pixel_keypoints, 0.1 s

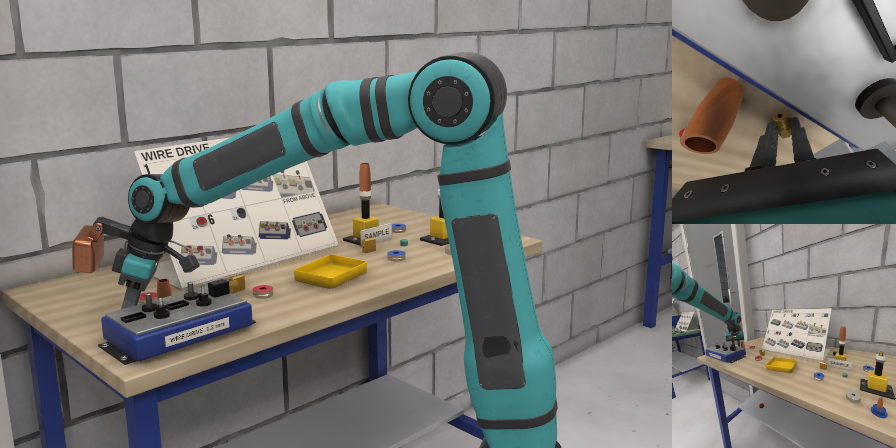R -372 162 1380, -31 92 22, 5 25 -97, 19. Camera 517, -3 -97 -26

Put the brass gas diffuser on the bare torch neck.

R307534497292623492290630505
